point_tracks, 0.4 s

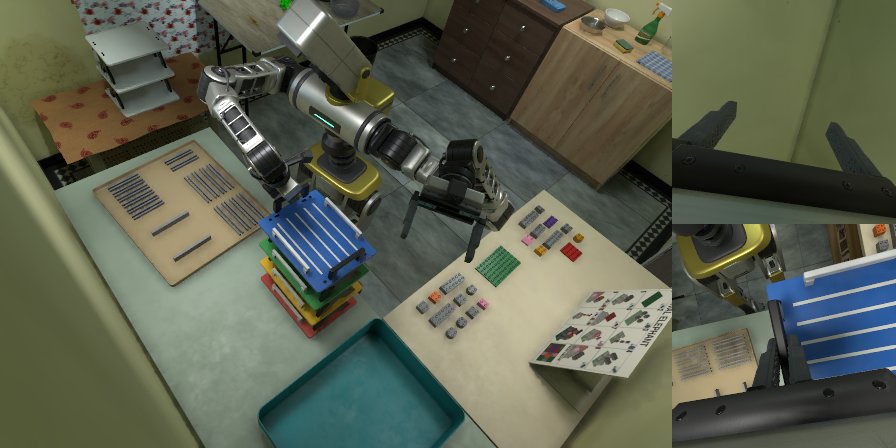R -115 -76 1125, 20 32 93, 64 67 -37, 11. L 183 34 763, -36 83 -43, 93 35 -10, 110. Base. Camera 1268, 12 -57 -81
0: (277.0, 175.1, 1.014)
1: (288.3, 190.4, 1.131)
2: (295.4, 198.0, 1.119)
10: (452.6, 189.0, 0.815)
11: (471.3, 255.0, 0.757)
12: (402.2, 229.3, 0.770)
base: (0.000, 0.000, 0.000)

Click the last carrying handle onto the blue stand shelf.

0: (276.7, 179.4, 1.026)
1: (289.2, 195.4, 1.141)
2: (293.7, 200.2, 1.134)
10: (452.5, 189.1, 0.814)
11: (471.2, 255.1, 0.756)
12: (402.1, 229.4, 0.770)
